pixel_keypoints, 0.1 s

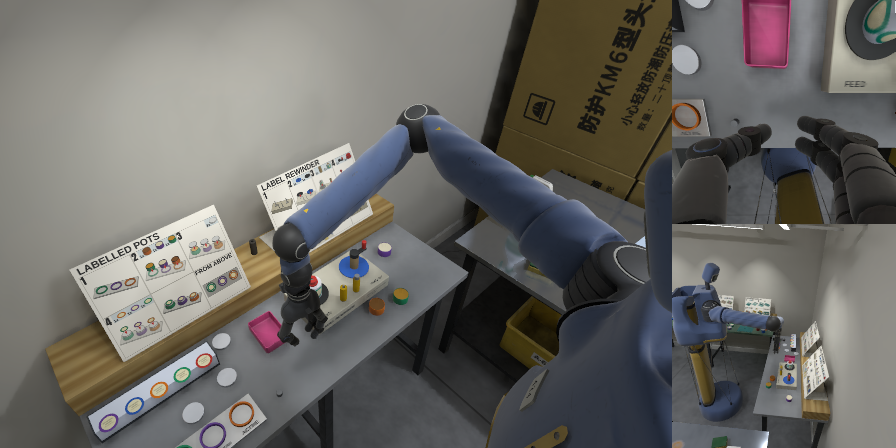R -94 316 1178, 1 76 65, 79 -40 46, 32, tips 0 -28 177, 15 27 179, -15 26 178. Base. Camera 1155, 0 -75 -66

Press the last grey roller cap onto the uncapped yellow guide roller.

R453649479449694480462681479t500500500i500500500m500500500 B500500500
